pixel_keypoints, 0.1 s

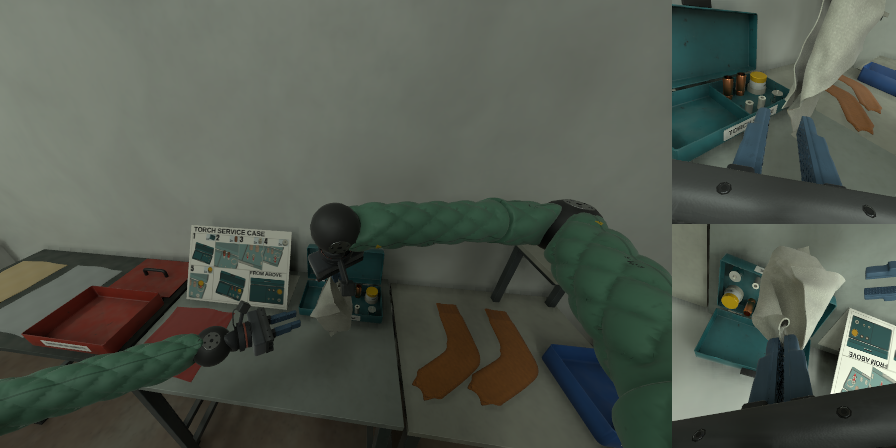R 3 130 561, 2 59 81, -89 38 -26, 3. L -121 276 649, 87 -10 49, 48 44 -76, 26. Camera 719, 0 -87 -49

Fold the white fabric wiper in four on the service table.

R498540504506572503495579502 L417664502463649504457631503
